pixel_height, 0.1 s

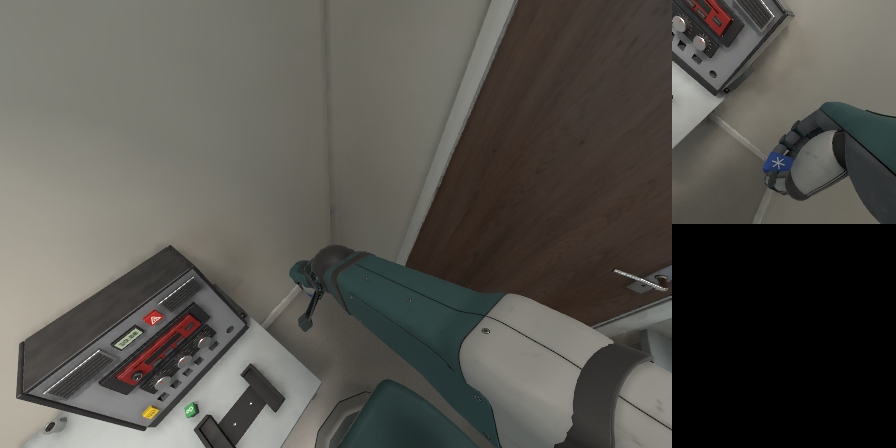R -57 525 249, 18 98 1, -73 12 67, 18, tips 14 30 124, 21 64 125, 4 64 124. Base. Head 42 48. Camera 899, 0 74 67, 100 0 0

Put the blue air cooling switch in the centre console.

R312290373500500500485t502518494i499487495m501494497 B550503573
